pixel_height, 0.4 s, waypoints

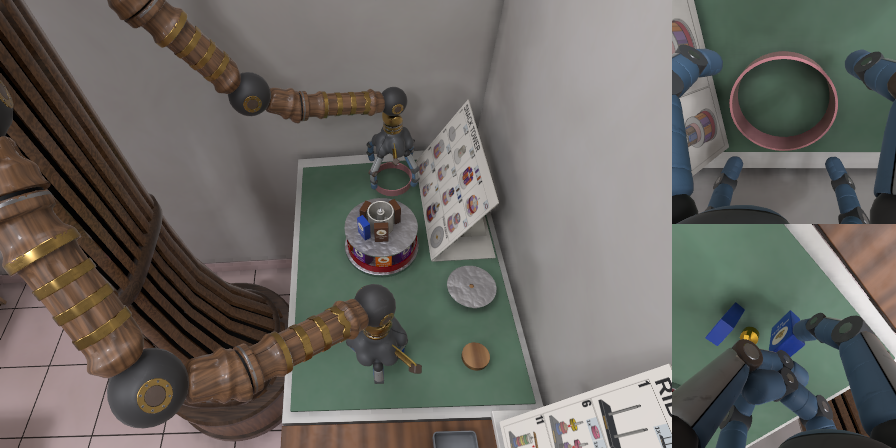R 3 1074 399, 1 100 0, -100 1 1, 0, tips 0 20 147, 28 -1 180, 0 -24 109, -27 0 180. L 88 1122 1072, 0 100 0, -70 0 -72, 162, tips 0 91 179, 91 0 179, 0 -91 179, -91 0 179. Base. Camera 1195, -7 79 60, 100 9 0

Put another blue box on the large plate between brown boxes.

R383310191500514501500t500508491i485500493m500498504r515500493 L391168072499499500500t500499500i501500500m500500500r500500500 B500500500
